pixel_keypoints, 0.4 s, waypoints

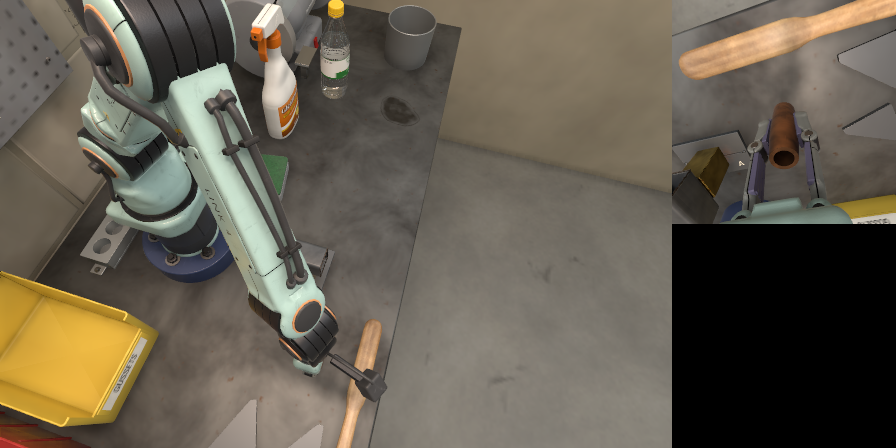R -31 197 542, -2 47 88, -30 84 -45, 22. Camera 654, 2 -47 -88

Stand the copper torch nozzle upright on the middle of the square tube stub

R464565407473597423466629430
